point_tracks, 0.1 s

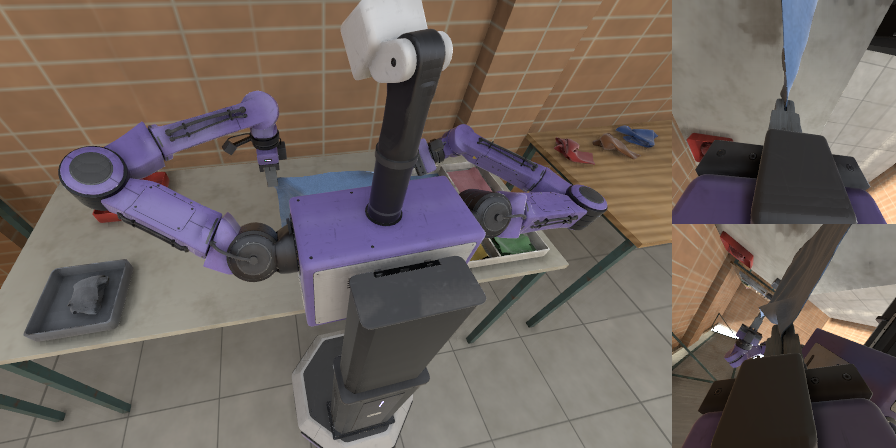R 157 -154 908, -91 38 15, 40 91 13, 6. L -175 -118 851, -3 65 76, 20 75 -63, 2. Base. Camera 1667, 3 -65 -76
0: (427.7, 153.3, 0.890)
1: (386.8, 166.2, 0.906)
2: (390.2, 174.6, 0.910)
10: (265.2, 143.0, 0.759)
11: (271.6, 182.6, 0.844)
12: (271.0, 177.3, 0.857)
base: (0.000, 0.000, 0.000)

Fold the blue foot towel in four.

0: (428.3, 157.5, 0.902)
1: (387.7, 169.3, 0.917)
2: (391.0, 177.9, 0.919)
10: (263.7, 144.8, 0.761)
11: (270.3, 183.9, 0.846)
12: (269.8, 179.0, 0.859)
